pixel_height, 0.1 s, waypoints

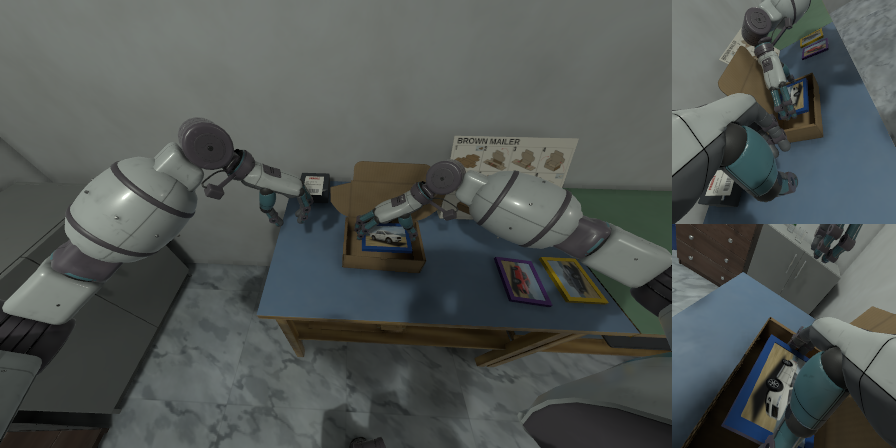R 158 561 444, 0 100 -1, -100 0 8, 119, tips 21 -25 145, 30 140 148, 6 140 148. L -122 431 403, 0 100 0, -95 0 -32, 34, tips 21 -31 153, 30 -85 155, 6 -85 154. Base. Head -13 48. Camera 646, 0 75 66, 100 0 0

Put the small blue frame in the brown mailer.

R380246025500496501500t500528507i499477506m500490502 L289217216500500500499t500500500i500501500m500500500 B500500500 E500500
